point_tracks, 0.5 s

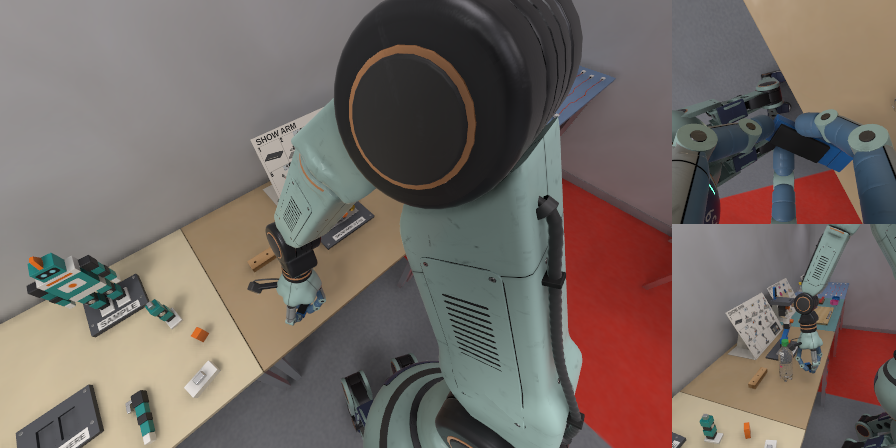R -81 205 626, -3 73 68, 34 -63 70, 20, tips 0 -17 145, 17 9 146, -15 9 146. Base. Camera 780, 0 -58 -82
0: (297.6, 279.4, 0.544)
1: (297.4, 316.2, 0.612)
2: (304.6, 301.8, 0.640)
3: (0.000, -0.017, 0.145)
4: (0.017, 0.009, 0.146)
5: (-0.015, 0.009, 0.146)
base: (0.000, 0.000, 0.000)

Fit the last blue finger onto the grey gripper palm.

0: (319.0, 279.7, 0.505)
1: (302.3, 323.3, 0.555)
2: (311.0, 317.4, 0.573)
3: (0.000, -0.001, 0.137)
4: (-0.006, -0.003, 0.132)
5: (0.008, -0.003, 0.132)
